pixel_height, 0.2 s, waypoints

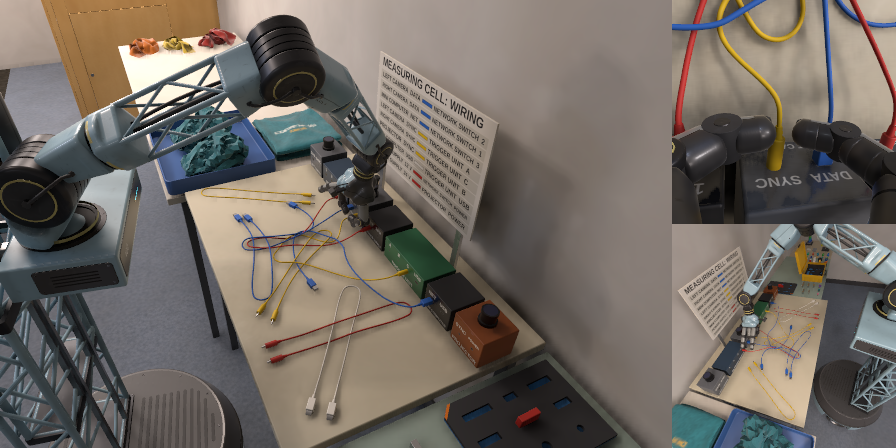R 45 865 1141, -20 96 19, -48 -26 84, 11, tips 0 -18 158, 30 119 162, 0 16 160, -30 122 160. Base. Camera 909, 1 62 79, 100 -1 0

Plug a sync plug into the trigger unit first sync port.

R345211061499503499501t500499500i500506495m500500500r500503497 B500500500
